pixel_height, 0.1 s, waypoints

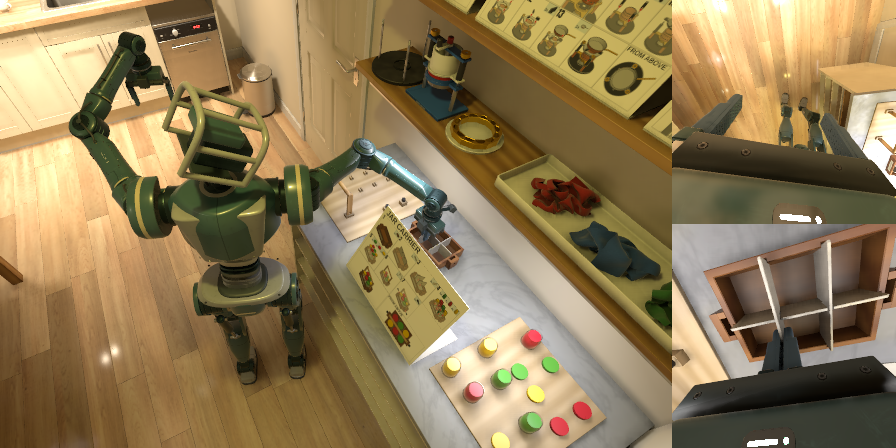R 352 1220 896, 1 100 1, 55 0 -84, 2. L -630 857 1217, 0 100 0, 99 0 13, 110. Base. Camera 1274, 1 79 62, 100 -1 0

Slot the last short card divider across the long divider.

R423237046500500500498 L154100418 B500500500
